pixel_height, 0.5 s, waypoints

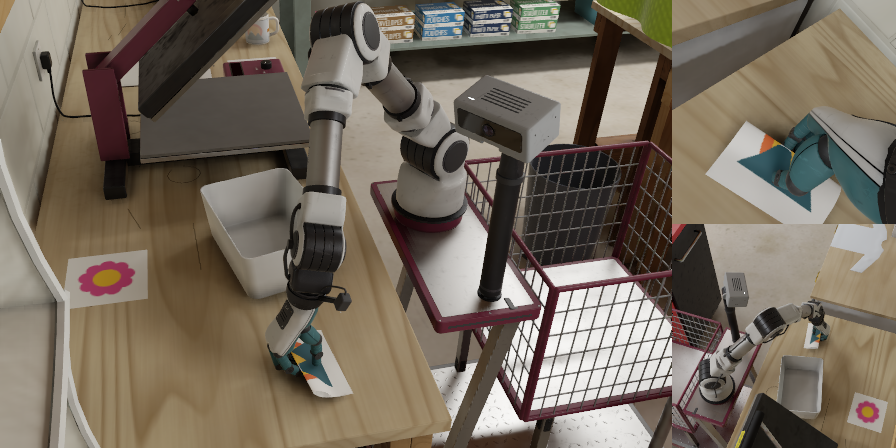R -38 908 863, 35 92 15, -85 39 -36, 10, tips 15 34 124, 21 58 124, 4 60 124, -12 61 122. Camera 925, 1 58 82, 100 -1 0

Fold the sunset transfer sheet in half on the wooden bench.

R304366014488500529525t500490501i501519501m500515501r500510500
